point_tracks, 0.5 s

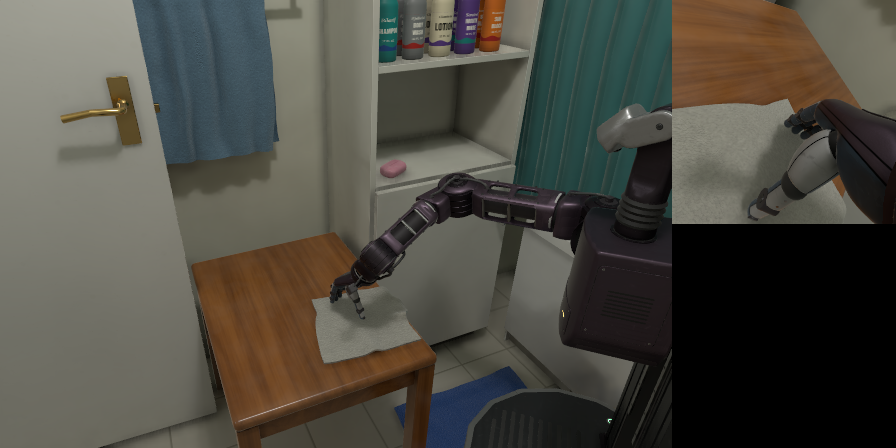R 28 204 1182, 7 88 46, -68 -29 67, 81, tips 13 -10 103, 18 89 104, 4 90 105, -10 90 102, -23 87 86. Camera 1299, -2 -87 -49
0: (343.2, 264.8, 1.126)
1: (361.1, 314.6, 1.148)
2: (332.4, 297.9, 1.215)
3: (0.013, -0.010, 0.103)
4: (0.018, 0.089, 0.104)
5: (0.004, 0.090, 0.105)
6: (-0.010, 0.090, 0.102)
7: (-0.023, 0.087, 0.086)

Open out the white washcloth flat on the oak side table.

0: (334.0, 274.5, 1.115)
1: (346.6, 326.3, 1.137)
2: (324.5, 303.7, 1.211)
7: (-0.023, 0.088, 0.086)
